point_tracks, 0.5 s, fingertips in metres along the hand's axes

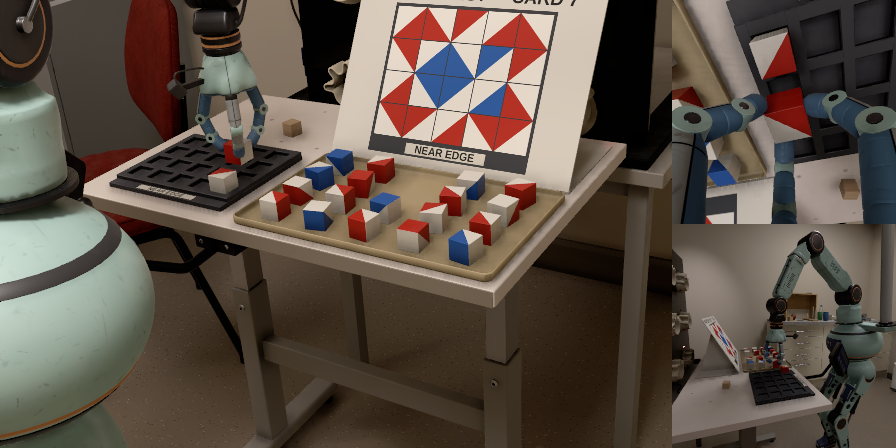R -156 -128 1428, 9 89 45, -19 -43 88, 35, tips 0 -24 147, 22 13 147, -23 14 147. Base. Camera 1312, -9 -89 -45
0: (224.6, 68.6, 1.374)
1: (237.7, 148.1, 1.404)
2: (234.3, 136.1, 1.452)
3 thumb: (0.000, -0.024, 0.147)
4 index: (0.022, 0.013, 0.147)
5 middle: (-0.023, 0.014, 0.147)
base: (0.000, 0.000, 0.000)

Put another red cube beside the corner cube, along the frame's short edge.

0: (226.8, 83.2, 1.381)
1: (239.1, 160.0, 1.419)
2: (236.7, 150.4, 1.454)
3 thumb: (0.000, -0.019, 0.145)
4 index: (0.017, 0.010, 0.145)
5 middle: (-0.018, 0.010, 0.145)
